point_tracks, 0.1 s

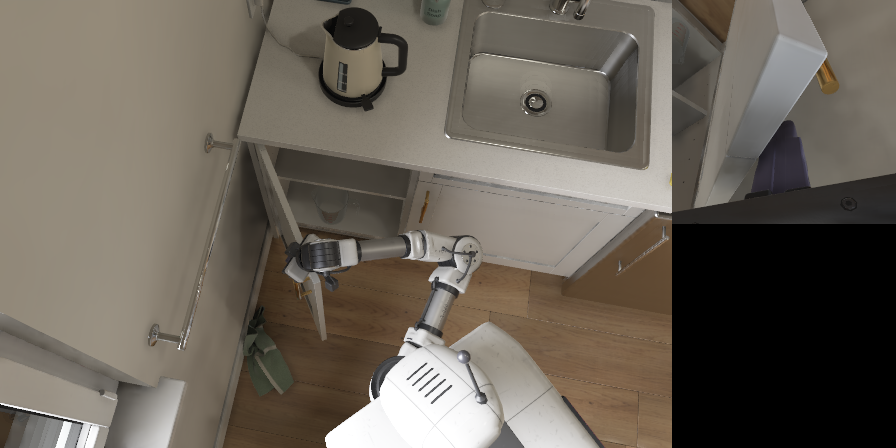R -111 90 1700, -38 10 92, -53 79 -30, 0. Camera 2470, -1 -35 -94
0: (307.1, 256.7, 1.590)
1: (292.6, 256.0, 1.703)
2: (288.3, 262.5, 1.697)

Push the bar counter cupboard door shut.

0: (327.0, 252.1, 1.595)
1: (312.7, 248.5, 1.710)
2: (307.5, 254.3, 1.704)
